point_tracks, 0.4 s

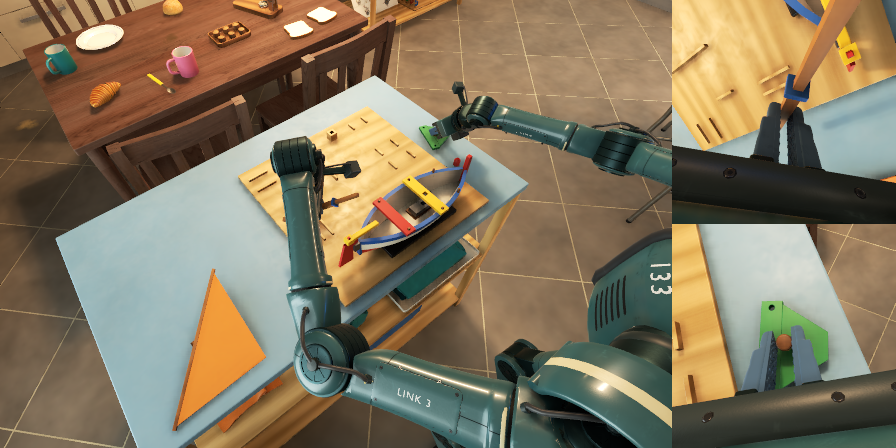R 297 -278 1137, -28 -3 96, 87 -43 24, 16. L -38 -37 797, 13 31 94, -6 95 -30, 9. Base. Camera 820, -4 -57 -82
0: (459.8, 119.5, 1.022)
1: (430.8, 131.0, 1.133)
2: (440.6, 126.6, 1.141)
10: (305.2, 181.0, 0.684)
11: (316.3, 211.5, 0.793)
12: (317.4, 198.4, 0.801)
base: (0.000, 0.000, 0.000)

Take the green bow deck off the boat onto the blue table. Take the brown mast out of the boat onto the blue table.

0: (459.2, 121.4, 1.026)
1: (428.4, 133.5, 1.135)
2: (442.1, 127.3, 1.148)
10: (283.4, 206.0, 0.703)
11: (284.4, 229.7, 0.814)
12: (287.6, 221.1, 0.821)
